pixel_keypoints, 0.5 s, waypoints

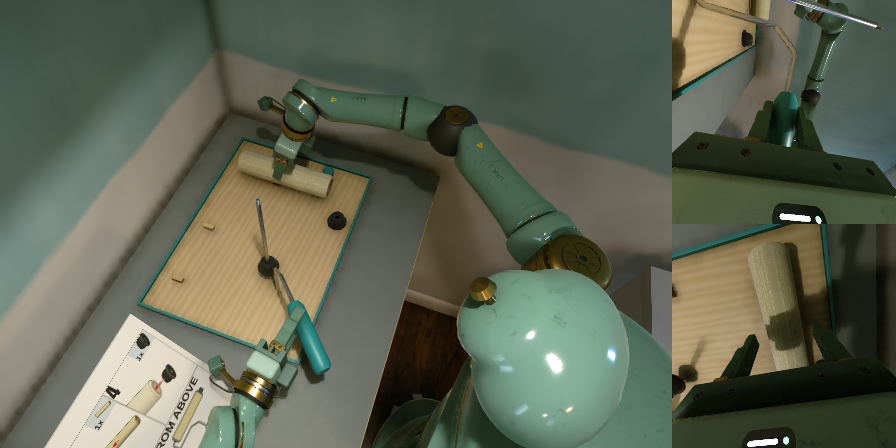R -121 -147 1072, -29 44 85, 32 -79 52, 75. L -66 164 794, 46 -74 49, 5 -53 -84, 31. Base. Camera 911, 5 -53 -84

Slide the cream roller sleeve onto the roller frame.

R455379543437442541452403536 L425731500461632506462645495
